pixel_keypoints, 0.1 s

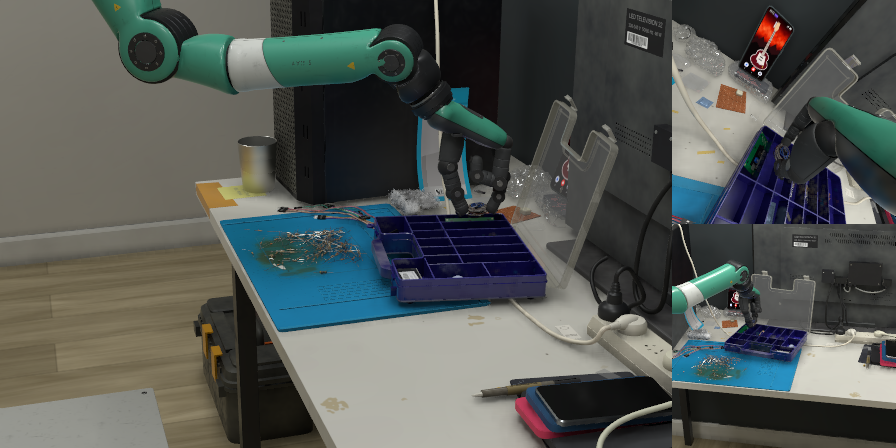R 216 -32 1718, 3 97 24, 99 -5 9, 13, tips 21 35 153, 23 83 155, 9 55 79. Camera 633, -1 -94 -34

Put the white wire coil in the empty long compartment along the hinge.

R640354501633470501646468500t501509498i501491498m500500500
